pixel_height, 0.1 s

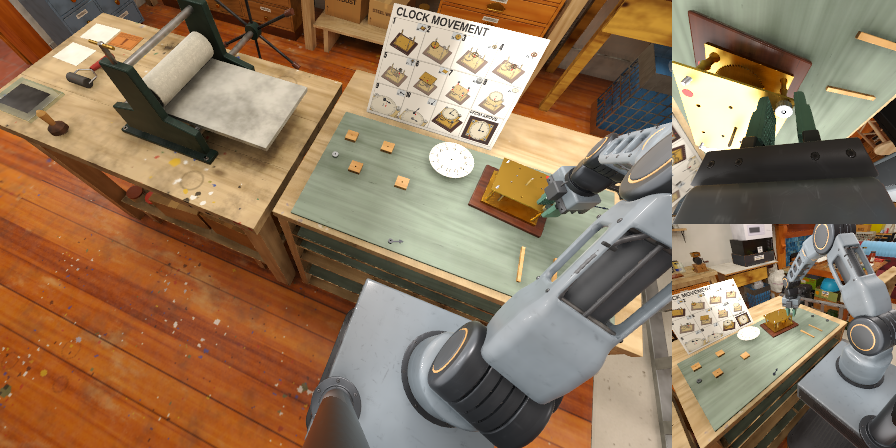R 528 628 353, 0 100 -1, 2 -1 -100, 26. Base. Camera 729, 0 90 44, 100 0 0

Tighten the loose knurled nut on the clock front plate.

R549206101500484500474 B500500500
